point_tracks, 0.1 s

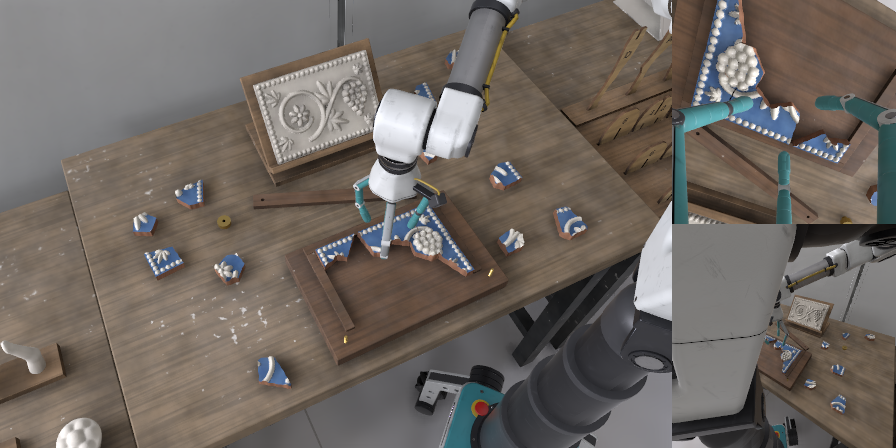R 95 13 1060, 0 55 84, -94 29 -19, 80, tips 0 -47 200, 40 23 200, -40 23 200. Base. Camera 997, 0 -55 -84
0: (392.1, 191.6, 0.960)
1: (411.6, 222.4, 1.069)
2: (361.4, 238.3, 1.051)
3: (0.000, -0.047, 0.200)
4: (0.040, 0.023, 0.200)
5: (-0.040, 0.023, 0.200)
base: (0.000, 0.000, 0.000)

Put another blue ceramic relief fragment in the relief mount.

0: (412.0, 168.3, 0.985)
1: (430.0, 202.6, 1.093)
2: (379.6, 214.1, 1.079)
4: (0.040, 0.023, 0.199)
5: (-0.040, 0.023, 0.199)
